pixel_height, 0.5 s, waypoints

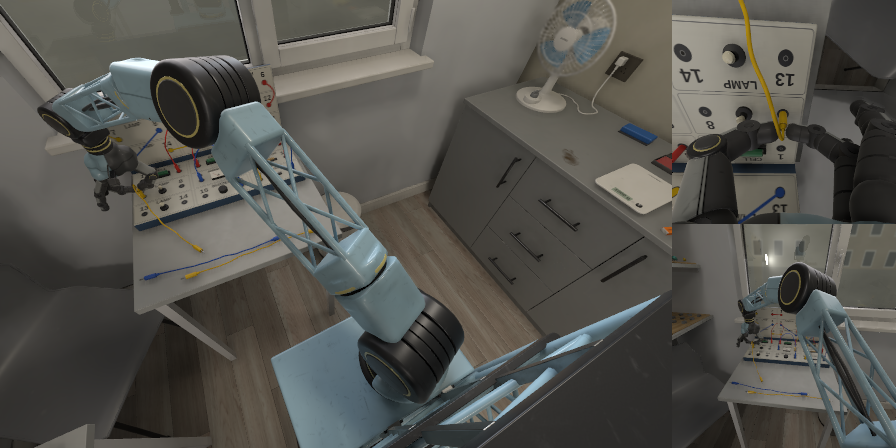R -616 628 605, -8 99 11, -91 -3 -41, 6, tips 0 -17 158, 30 95 176, 0 12 160, -30 94 176. Base. Camera 692, 0 80 60, 100 0 0

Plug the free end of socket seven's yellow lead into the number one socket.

R139179132495500501515t500494500i500524486m500509500r500523487 B500500500
